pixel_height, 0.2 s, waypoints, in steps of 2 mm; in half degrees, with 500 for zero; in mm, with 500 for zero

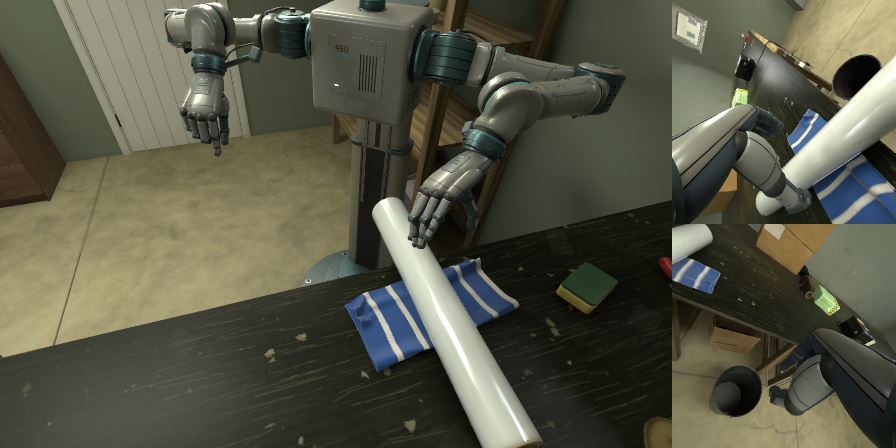R -238 393 666, 1 100 0, -12 0 -99, 11, tips 15 26 122, 15 68 123, 6 36 87, -8 31 78, -18 32 70. L 182 432 450, 11 93 -35, 95 0 30, 93, tips 15 8 122, 22 -101 119, 4 -103 123, -12 -103 120, -28 -100 99. Camera 1410, 0 68 73, 100 0 0

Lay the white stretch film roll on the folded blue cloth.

done
